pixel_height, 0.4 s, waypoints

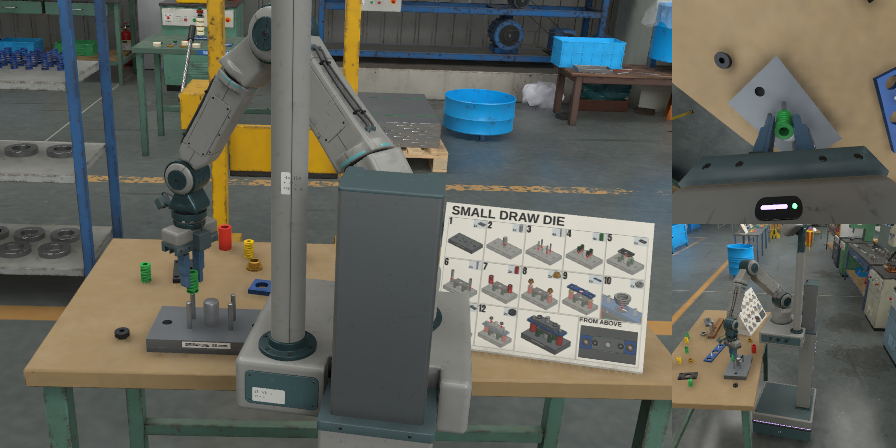R -273 686 1403, 0 100 0, 59 0 80, 24. Base. Camera 809, 1 37 93, 100 -3 0

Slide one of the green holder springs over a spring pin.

R191284107500500500490 B500500500
